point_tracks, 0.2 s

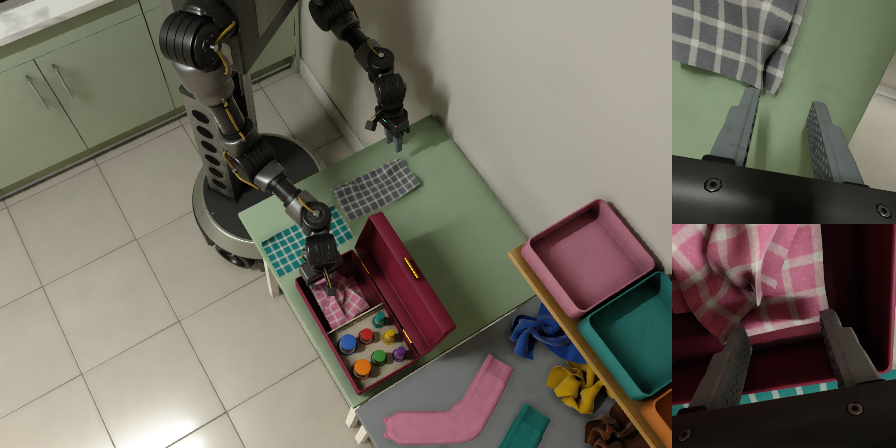R -39 152 1803, -1 42 91, -86 46 -23, 52. L 173 -240 1960, 13 63 77, -51 -62 59, 36. Base. Camera 1753, 3 -40 -91
0: (320.3, 262.0, 1.695)
1: (332.0, 271.9, 1.812)
2: (309.2, 284.6, 1.795)
10: (390.5, 112.2, 1.868)
11: (387.9, 137.5, 1.977)
12: (398.4, 147.9, 1.944)
base: (0.000, 0.000, 0.000)

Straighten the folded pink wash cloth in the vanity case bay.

0: (320.6, 263.1, 1.704)
1: (332.0, 272.7, 1.821)
2: (309.3, 285.3, 1.805)
10: (390.6, 112.3, 1.868)
11: (388.0, 137.6, 1.977)
12: (398.5, 148.0, 1.944)
